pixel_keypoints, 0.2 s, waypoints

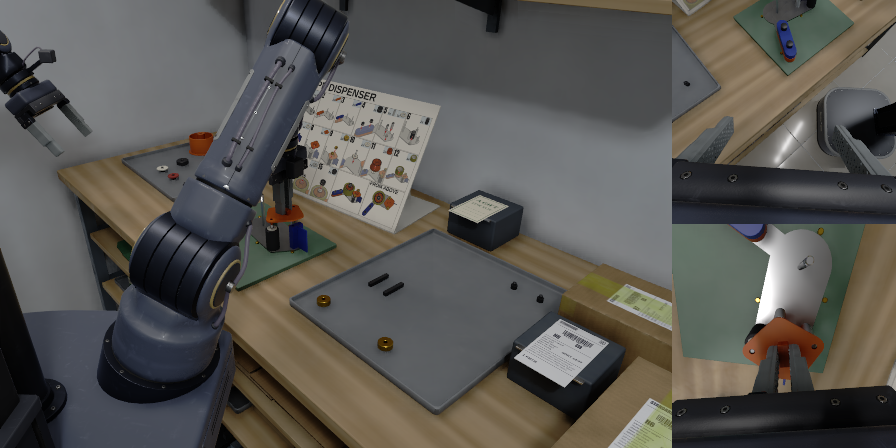R -108 -35 1133, 0 88 47, 58 -38 72, 11. L -548 -176 1130, 57 74 35, -7 47 -88, 110. Base. Camera 607, 0 -88 -47

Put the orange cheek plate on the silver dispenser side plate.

R445395502445478505450473498 L192301500 B500500500
